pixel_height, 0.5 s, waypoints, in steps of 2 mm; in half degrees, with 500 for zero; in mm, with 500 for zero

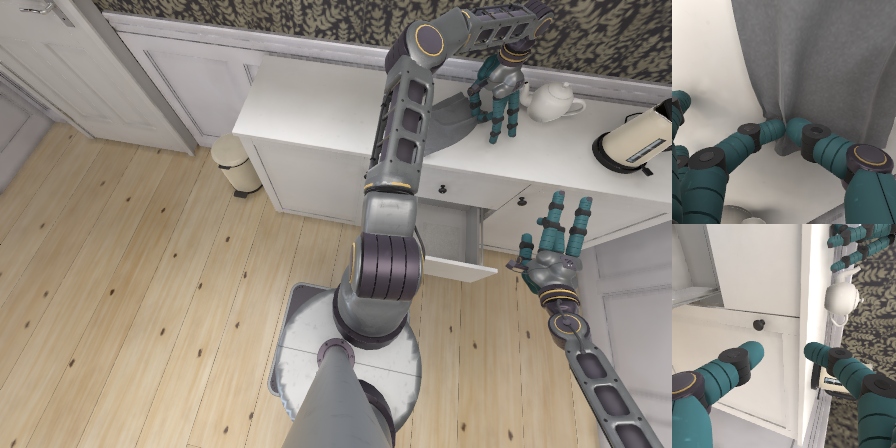R 663 852 309, 25 37 89, 10 -93 36, 50, tips 0 -40 232, 37 164 207, 0 38 234, -37 164 207. L 572 844 812, 6 100 -1, -50 4 87, 0, tips 0 17 230, 37 -125 232, 0 -10 230, -37 -142 225. Camera 1736, 0 93 37, 100 0 0

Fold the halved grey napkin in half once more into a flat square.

R536233442500501500501t500499500i500500500m500500500r500500499 L482116446500507500500t500485493i500500500m500520491r500500500
